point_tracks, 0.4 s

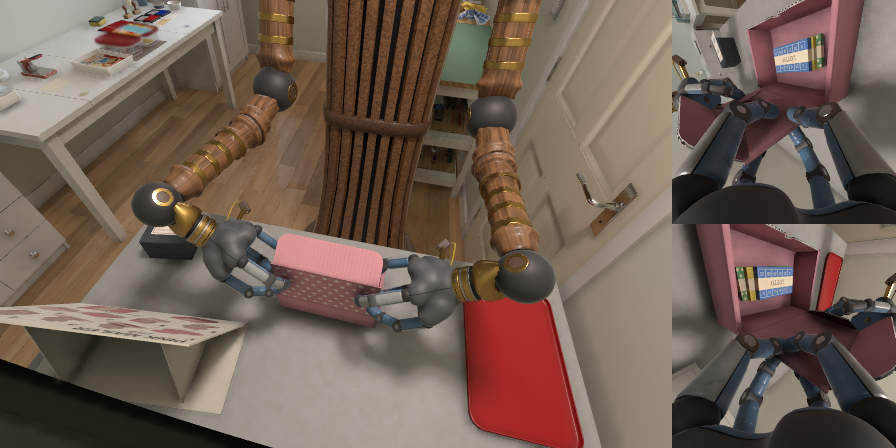R -114 119 694, 74 54 40, 35 20 -92, 6, tips 0 -6 174, 10 3 174, -3 20 173, -16 2 175. L 76 152 666, -75 25 61, 63 2 78, 37, tips 0 20 179, 25 1 180, 0 -37 179, -22 0 180. Base. Camera 751, 3 -66 -75
0: (234.5, 249.7, 0.646)
1: (281.2, 275.9, 0.706)
2: (283.6, 280.4, 0.682)
3: (0.000, -0.006, 0.174)
4: (0.010, 0.003, 0.174)
5: (-0.003, 0.020, 0.173)
6: (-0.016, 0.002, 0.175)
10: (425.5, 288.9, 0.593)
11: (379.2, 294.2, 0.688)
12: (364.1, 298.6, 0.643)
13: (0.000, 0.020, 0.179)
14: (0.025, 0.001, 0.180)
15: (0.000, -0.037, 0.179)
16: (-0.022, 0.000, 0.180)
base: (0.000, 0.000, 0.000)

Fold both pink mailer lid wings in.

0: (235.1, 249.8, 0.647)
1: (281.8, 276.7, 0.704)
2: (283.7, 280.1, 0.686)
3: (-0.005, 0.021, 0.150)
4: (-0.021, 0.000, 0.150)
5: (0.010, 0.015, 0.171)
6: (0.015, -0.015, 0.150)
10: (422.7, 288.2, 0.595)
11: (375.4, 294.8, 0.686)
12: (362.7, 299.3, 0.646)
13: (0.000, 0.012, 0.179)
14: (0.021, 0.000, 0.179)
15: (0.000, -0.036, 0.179)
16: (-0.022, 0.000, 0.179)
